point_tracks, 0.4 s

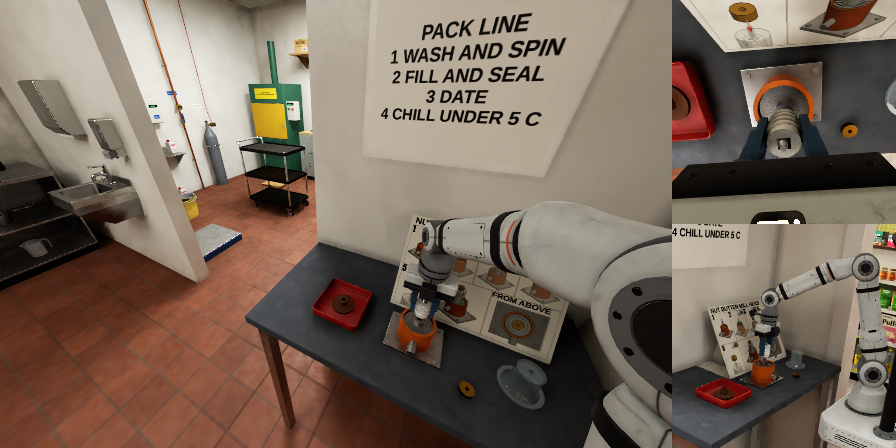R 224 220 581, 0 86 51, 89 23 -40, 36. Base. Camera 609, 0 -86 -51
0: (431.4, 273.2, 0.520)
1: (410.3, 303.7, 0.593)
2: (432.8, 312.0, 0.570)
base: (0.000, 0.000, 0.000)

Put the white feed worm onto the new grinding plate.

0: (430.3, 276.2, 0.524)
1: (410.7, 306.6, 0.595)
2: (430.6, 314.1, 0.575)
